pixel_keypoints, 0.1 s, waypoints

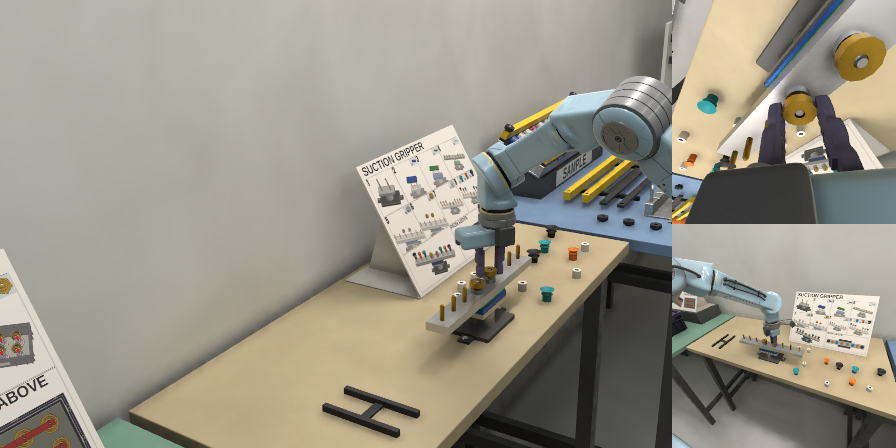R 303 83 1510, 5 94 34, -96 14 -25, 27. Base. Camera 715, -5 -94 -34

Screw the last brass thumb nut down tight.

R660474500674560501644567499 B500500500
